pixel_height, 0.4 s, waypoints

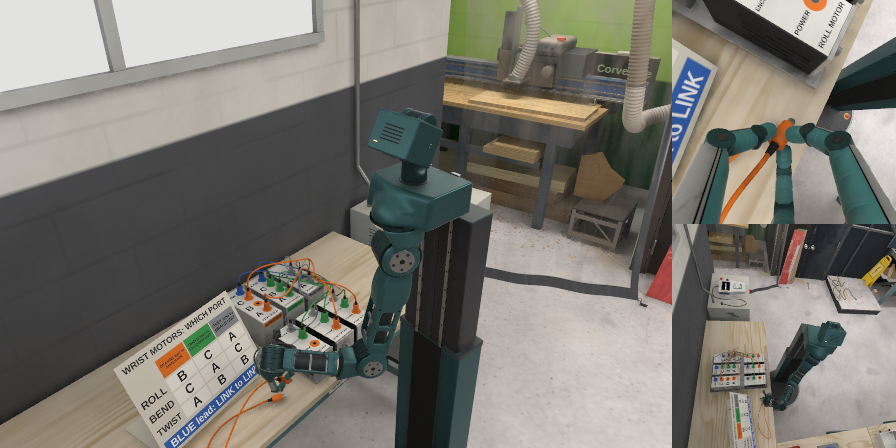R -186 1159 1146, 23 90 36, 74 7 -66, 16, tips 0 -19 151, 10 6 149, -16 9 151. Base. Camera 1252, -1 48 88, 100 2 0

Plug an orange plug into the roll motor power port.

R288366113496512522485t499511495i500500501m511488492 B500500500
